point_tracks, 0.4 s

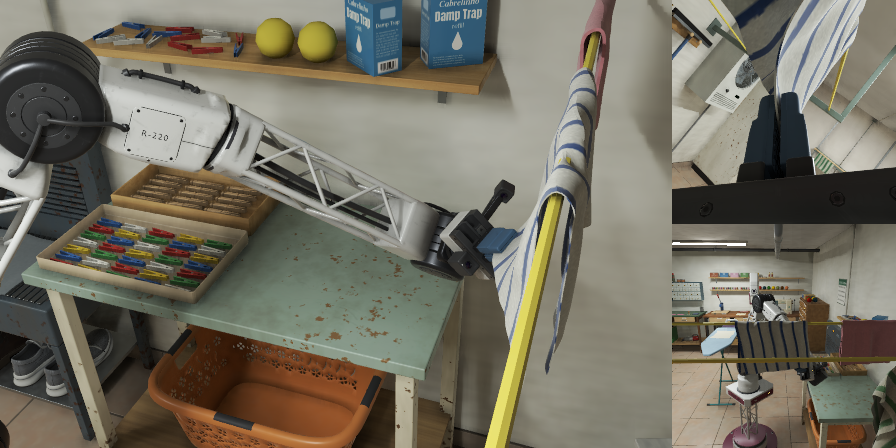R 232 28 950, 30 -4 -95, -69 -70 -18, 2. Camera 1830, -4 -84 -54
0: (463.5, 244.7, 1.064)
1: (510.4, 249.1, 0.952)
2: (500.1, 237.8, 0.948)

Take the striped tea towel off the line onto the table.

0: (444.7, 242.4, 1.083)
1: (488.4, 256.2, 0.972)
2: (483.1, 243.6, 0.968)
